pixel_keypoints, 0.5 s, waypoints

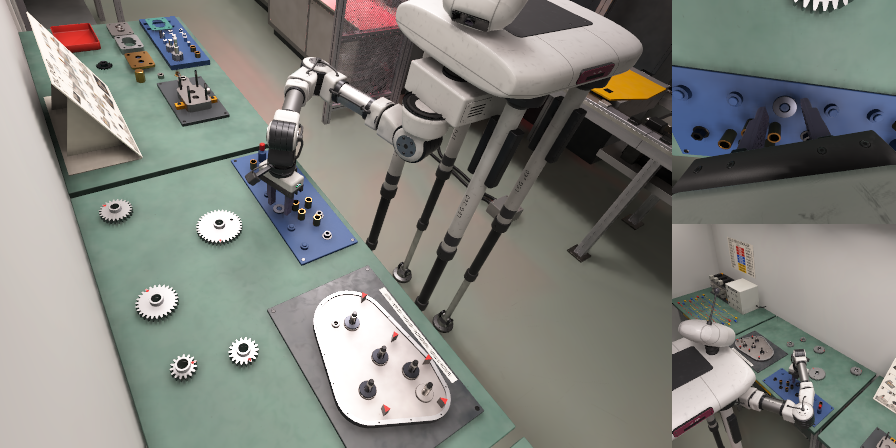R -150 -51 1140, -13 68 73, -79 -51 34, 46. Base. Camera 832, 13 -68 -72

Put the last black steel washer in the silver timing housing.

R445423505446477511439470499 B500501500
